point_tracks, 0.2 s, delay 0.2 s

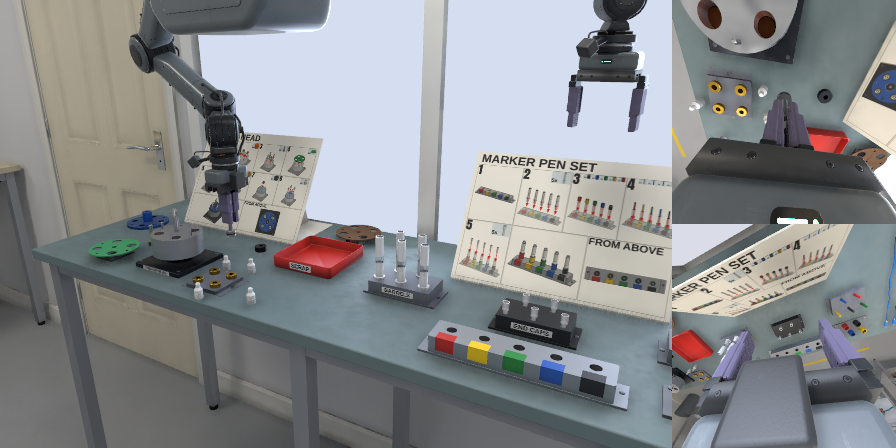R 491 -188 954, 2 95 32, 74 20 -65, 94. L -255 -16 1249, 2 95 32, 55 -28 79, 9. Base. Camera 496, -2 -95 -32
0: (611.0, 52.8, 0.916)
1: (569.4, 119.0, 0.991)
2: (635.5, 123.7, 0.918)
10: (224.8, 167.7, 1.211)
11: (233.4, 214.9, 1.260)
12: (225.0, 218.0, 1.238)
base: (0.000, 0.000, 0.000)

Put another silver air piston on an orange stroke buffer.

0: (610.7, 52.9, 0.916)
1: (569.2, 119.1, 0.991)
2: (635.3, 123.7, 0.918)
10: (193.5, 156.8, 1.215)
11: (202.0, 204.8, 1.261)
12: (195.4, 206.8, 1.246)
